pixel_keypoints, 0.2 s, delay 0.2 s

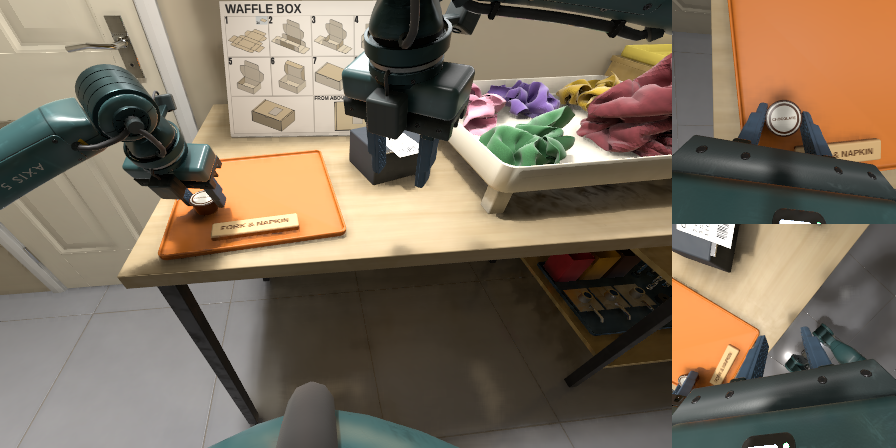R 78 -68 360, 14 59 80, 83 38 -42, 46. L -226 -43 508, 3 41 91, 100 5 -6, 46. Base. Head -4 42. Camera 340, 0 -74 -67

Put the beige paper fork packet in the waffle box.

R566267500538403500588428500 L305358396371438419335436419 B500500500
